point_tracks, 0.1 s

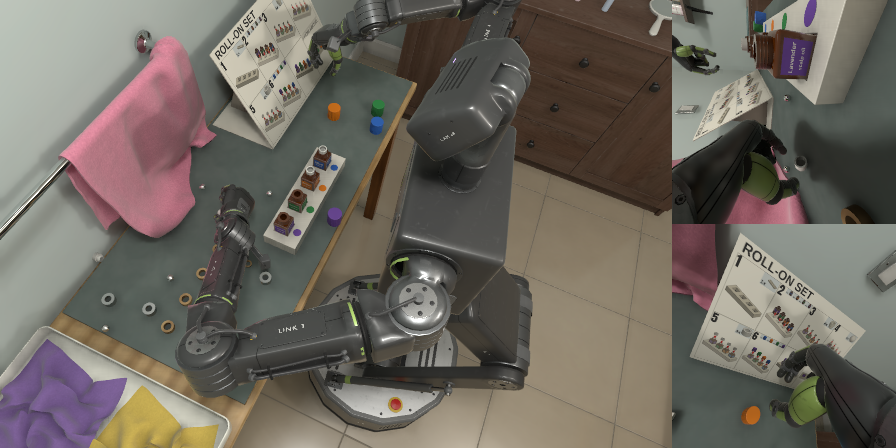R -27 -400 1206, -6 50 87, -77 -57 28, 33, tips 15 23 124, 23 71 125, 6 71 125, -10 41 66, -21 39 60. L -271 -36 1156, -66 1 75, -50 74 -45, 23, tips 15 -20 125, 15 -73 125, 7 -43 74, -10 -40 66, -21 -39 60. Base. Camera 1836, 6 -49 -87
0: (326.6, 25.4, 1.102)
1: (332.5, 70.9, 1.199)
2: (316.6, 60.8, 1.213)
3: (0.015, 0.023, 0.124)
4: (0.023, 0.071, 0.125)
5: (0.006, 0.071, 0.125)
6: (-0.010, 0.041, 0.066)
7: (-0.021, 0.039, 0.060)
10: (249.7, 206.3, 1.066)
11: (218.7, 214.7, 1.147)
12: (229.4, 202.0, 1.166)
13: (0.015, -0.020, 0.125)
14: (0.015, -0.073, 0.125)
15: (0.007, -0.043, 0.074)
16: (-0.010, -0.040, 0.066)
17: (-0.021, -0.039, 0.060)
base: (0.000, 0.000, 0.000)

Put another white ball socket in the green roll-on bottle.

0: (326.5, 25.4, 1.102)
1: (332.4, 70.9, 1.199)
2: (316.5, 60.9, 1.213)
4: (0.024, 0.070, 0.125)
5: (0.006, 0.071, 0.126)
6: (-0.010, 0.041, 0.065)
7: (-0.021, 0.039, 0.059)
10: (248.1, 206.9, 1.071)
11: (217.7, 215.5, 1.153)
12: (228.2, 202.8, 1.172)
16: (-0.010, -0.040, 0.065)
17: (-0.021, -0.040, 0.059)
